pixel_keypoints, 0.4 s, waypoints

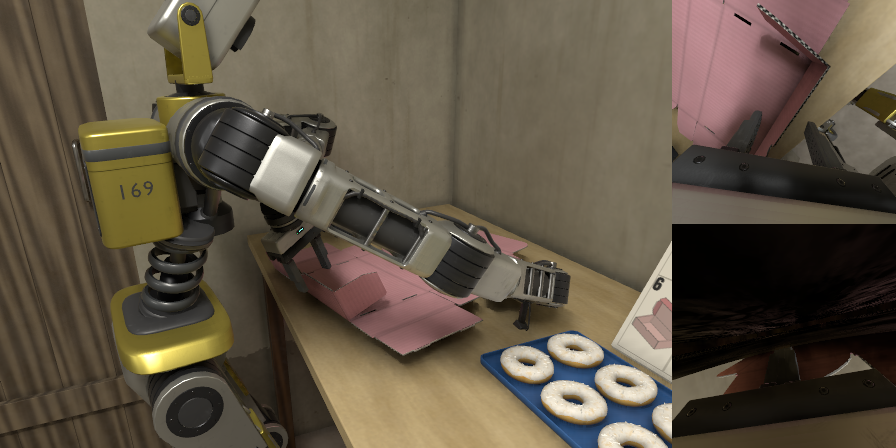R 320 121 1016, -22 6 97, -96 13 -23, 0. L -44 97 912, 35 82 46, -61 57 -54, 60. Base. Camera 477, -5 -95 -32

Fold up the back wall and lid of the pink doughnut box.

R680587500651581500643583500 L459494508477591497495545519 B500500500
